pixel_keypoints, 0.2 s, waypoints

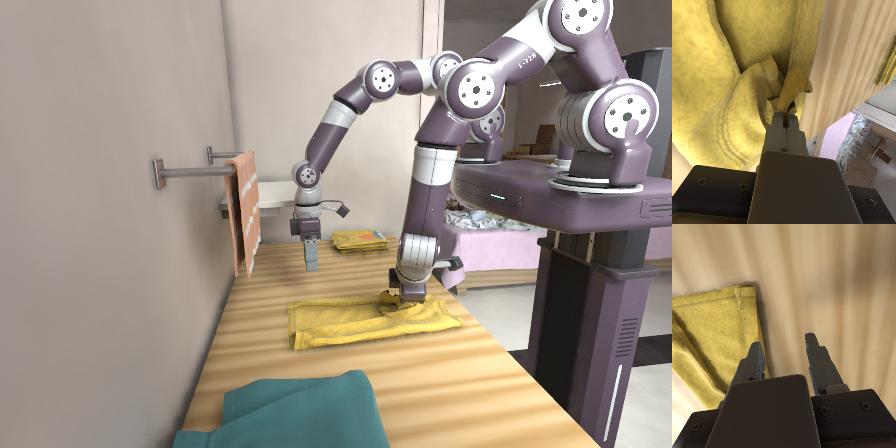R -64 97 916, 4 96 27, -15 -26 95, 48. L 164 166 834, 7 54 84, 2 -84 54, 5. Base. Camera 1212, -3 -96 -26

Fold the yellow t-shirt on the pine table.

R472487498475563498473548498 L576569501569597498570608503 B501500500
